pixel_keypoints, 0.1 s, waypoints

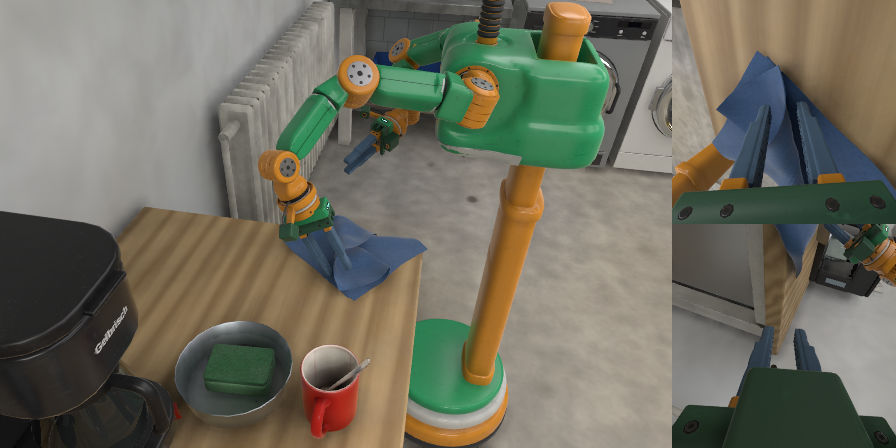R 32 -137 1193, -66 63 -42, -4 -58 -81, 22. L 1 77 960, 41 75 52, -91 28 31, 28. Camera 1516, 1 -80 -60

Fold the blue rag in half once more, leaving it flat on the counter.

R545366500513419500513400500 L473488501496563497506560506
